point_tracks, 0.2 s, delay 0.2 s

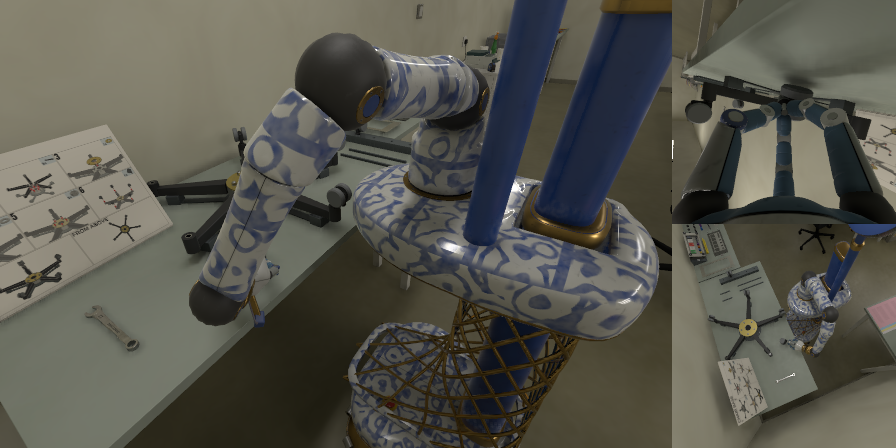R -169 80 718, -1 -10 100, -98 -22 -3, 5, tips 0 -11 146, 12 5 146, -6 3 143. Base. Camera 1296, -3 -83 -56
0: (241.8, 274.2, 0.598)
1: (262.3, 261.4, 0.718)
2: (251.1, 259.0, 0.717)
3: (0.000, -0.011, 0.146)
4: (0.012, 0.005, 0.146)
5: (-0.006, 0.003, 0.143)
base: (0.000, 0.000, 0.000)

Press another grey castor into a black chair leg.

0: (242.2, 276.0, 0.600)
1: (261.5, 262.7, 0.720)
2: (252.4, 260.7, 0.720)
3: (0.001, -0.001, 0.141)
4: (-0.001, -0.006, 0.137)
5: (-0.006, 0.003, 0.144)
